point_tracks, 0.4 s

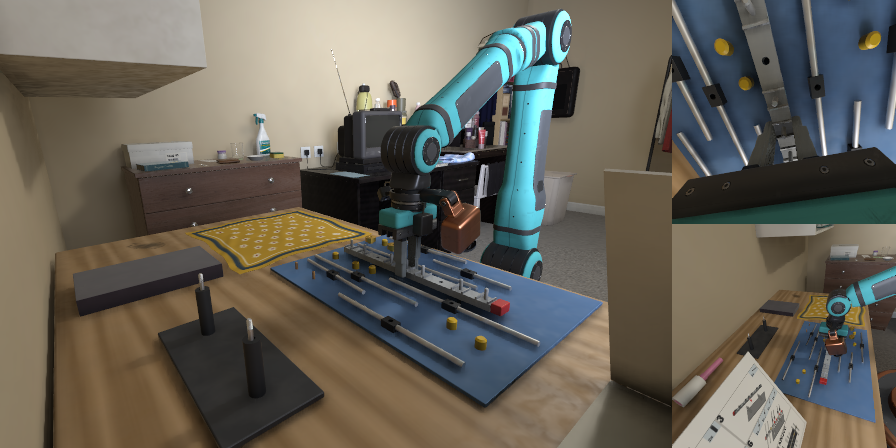R 137 85 688, 2 96 27, 79 -18 58, 24. Base. Camera 303, -3 -96 -27
0: (407.6, 206.3, 0.655)
1: (398.0, 269.7, 0.675)
2: (413.3, 263.9, 0.700)
base: (0.000, 0.000, 0.000)

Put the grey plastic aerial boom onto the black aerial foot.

0: (406.5, 162.1, 0.628)
1: (400.9, 228.3, 0.654)
2: (408.2, 226.3, 0.666)
